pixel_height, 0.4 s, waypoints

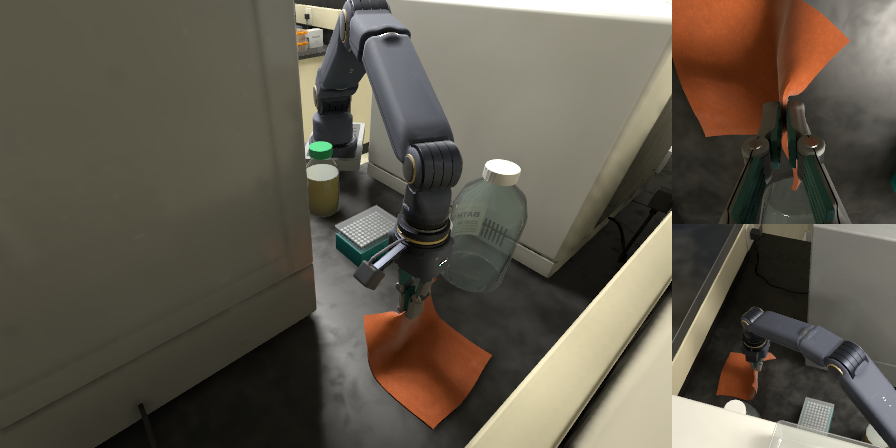R 106 409 327, 1 100 -4, -66 4 75, 4. Camera 499, -1 61 79, 100 1 0

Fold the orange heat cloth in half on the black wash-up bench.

R444340068495499498496
